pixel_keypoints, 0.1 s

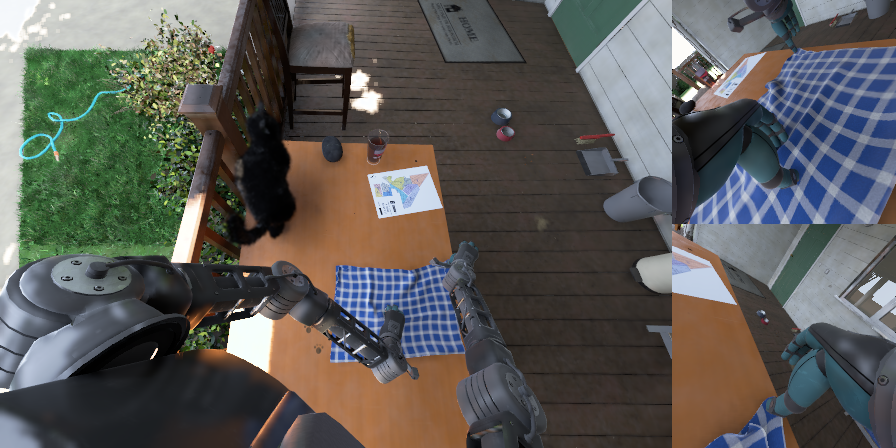R 460 117 921, 16 19 97, 66 -75 4, 64, tips 15 10 125, 21 89 125, 4 89 125, -13 90 122. L 193 348 841, 0 35 94, -40 86 -32, 44, tips 15 -17 124, 21 -76 125, 4 -77 125, -13 -70 122. Base. Camera 925, 0 -36 -93

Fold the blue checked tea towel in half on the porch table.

R628542500611557500623536501t500503500i500500500m500500500r500500500 L561649506550658507555636503t501499500i500501500m500501500r500500500
